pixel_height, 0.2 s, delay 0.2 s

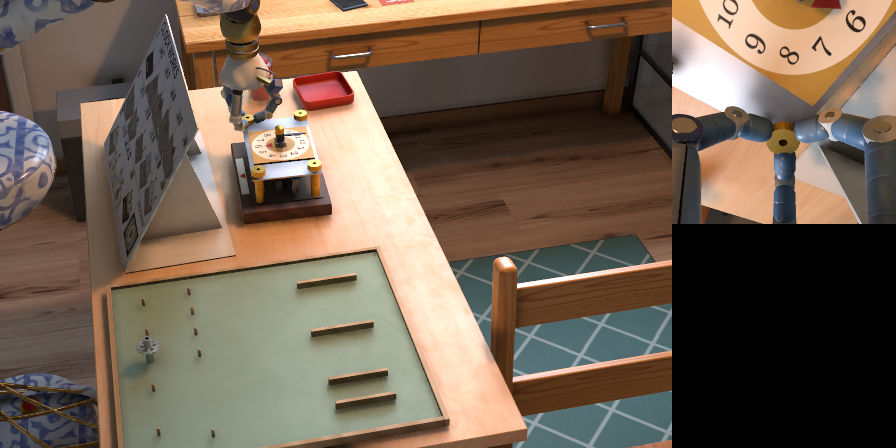R -184 1096 1811, 0 100 0, -97 0 -24, 19, tips 0 -18 132, 14 9 132, -14 9 132. Base. Camera 1183, -1 59 80, 100 2 0

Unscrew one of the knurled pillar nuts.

R247122087500588500505t500497500i503501500m497501500
